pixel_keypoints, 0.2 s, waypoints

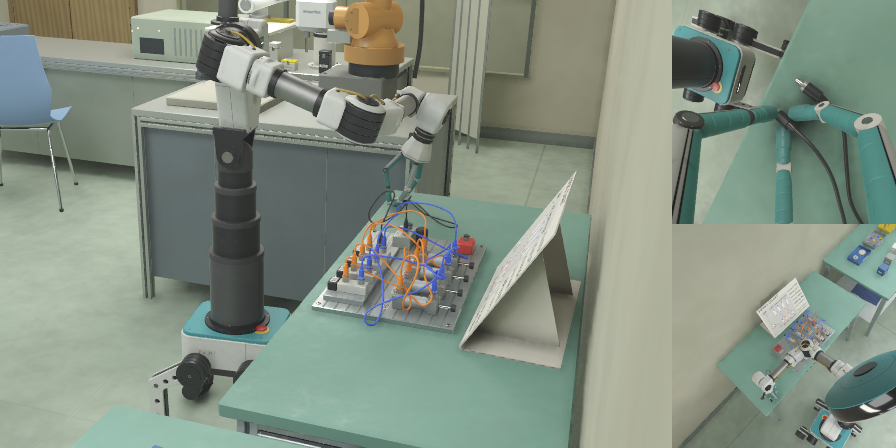R 168 -66 2356, -34 82 45, 87 46 -19, 12, tips 0 -14 199, 10 6 200, -10 6 200. Base. Camera 787, 3 -93 -36

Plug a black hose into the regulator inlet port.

R573403498554453497560459498t500503499i495497498m505497498 B500500500
